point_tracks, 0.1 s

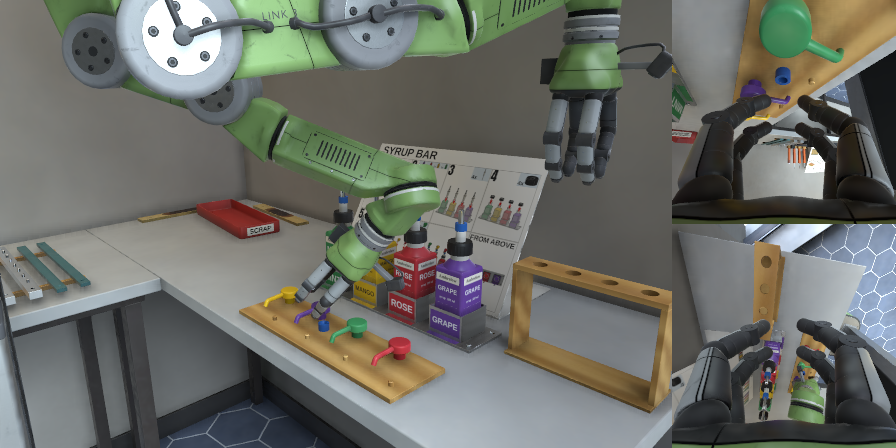R 303 -69 668, 3 96 27, -64 22 -74, 29, tips 18 -22 147, 18 22 147, -18 23 147, -18 -22 147. L -33 125 894, -56 69 46, -41 25 -88, 28, tips 19 22 147, 18 -22 147, -18 -22 147, -18 22 147. Base. Camera 1220, -3 -96 -27
0: (586.3, 68.1, 0.636)
1: (582.9, 165.1, 0.686)
2: (571.1, 170.8, 0.650)
3: (0.018, -0.022, 0.147)
4: (0.018, 0.022, 0.147)
5: (-0.018, 0.023, 0.147)
6: (-0.018, -0.022, 0.147)
10: (356.9, 249.9, 0.838)
11: (308.6, 303.0, 0.872)
12: (321.3, 292.1, 0.915)
13: (0.019, 0.022, 0.147)
14: (0.018, -0.022, 0.147)
15: (-0.018, -0.022, 0.147)
16: (-0.018, 0.022, 0.147)
base: (0.000, 0.000, 0.000)

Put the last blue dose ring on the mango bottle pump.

0: (586.8, 68.4, 0.637)
1: (583.4, 165.3, 0.686)
2: (571.6, 171.1, 0.651)
5: (-0.018, 0.022, 0.147)
6: (-0.018, -0.022, 0.146)
10: (360.4, 259.7, 0.852)
11: (310.8, 312.7, 0.878)
12: (320.4, 300.9, 0.922)
